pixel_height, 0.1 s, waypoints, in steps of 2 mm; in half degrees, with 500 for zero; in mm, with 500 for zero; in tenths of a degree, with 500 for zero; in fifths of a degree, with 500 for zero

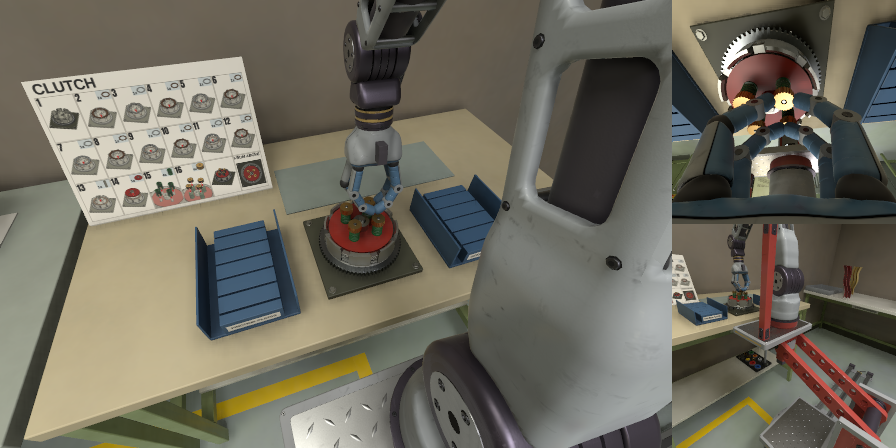R 67 395 394, 5 98 -22, 98 -1 20, 18, tips 19 -16 146, 18 17 146, -18 6 142, -18 -5 142. Base. Head -19 49. Camera 1374, 0 76 65, 100 0 0

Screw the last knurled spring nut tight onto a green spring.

R363201490500613500485t500518492i499474488m500488494r500513493 B500500500 E498500
